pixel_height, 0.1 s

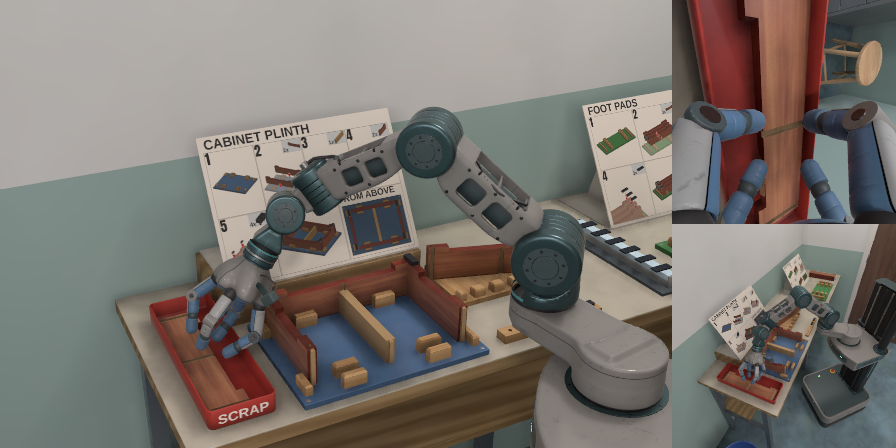R -226 837 1264, -52 82 -25, -83 -41 37, 57, tips 0 -38 158, 38 0 157, 0 38 158, -38 0 158. Base. Camera 885, 0 44 90, 100 1 0

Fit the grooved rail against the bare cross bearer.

R217329059500500500501t500500500i500500500m500501500r500500500 B500500500
